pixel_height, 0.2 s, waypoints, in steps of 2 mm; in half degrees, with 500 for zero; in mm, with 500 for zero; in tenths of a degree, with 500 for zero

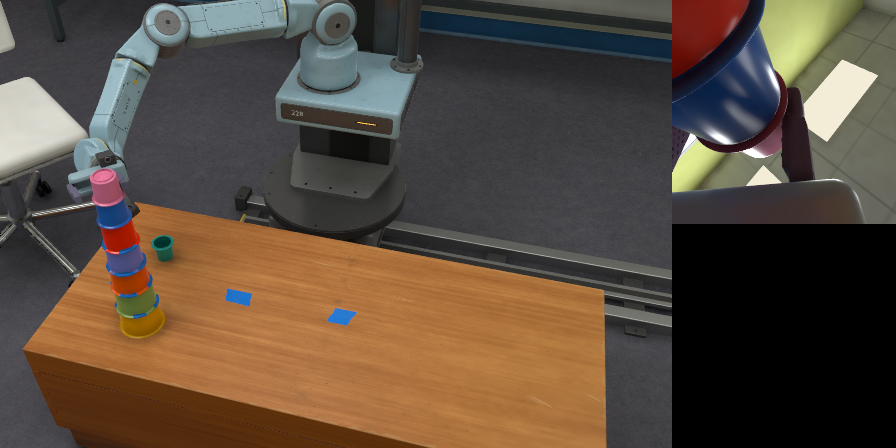R -403 823 1044, 47 -28 -83, 87 0 49, 72. Base. Camera 1582, 0 66 75, 100 0 0

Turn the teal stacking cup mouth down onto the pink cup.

R121183380500500499500 B500500500
